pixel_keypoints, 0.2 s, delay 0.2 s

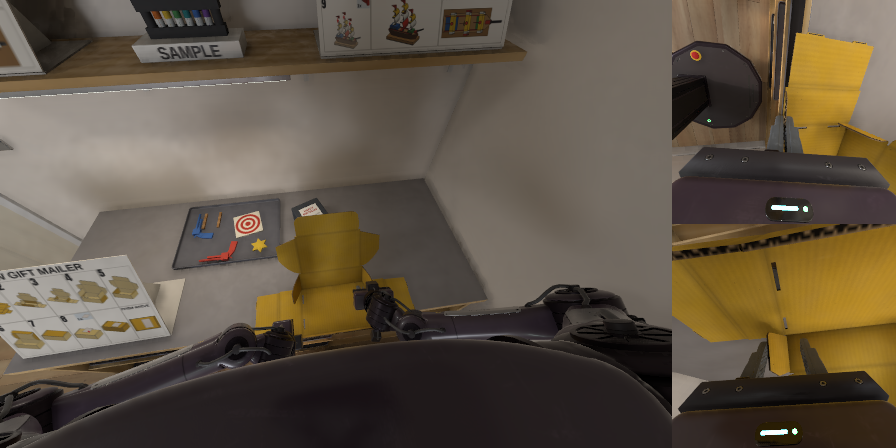R 103 215 743, -4 1 100, -100 6 -4, 45. L -134 340 655, -3 38 93, -14 -92 37, 2. Base. Head -9 54. Camera 1587, 0 -58 -81

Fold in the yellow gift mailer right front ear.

R540619443 L446679501453668498454676503 B500500500
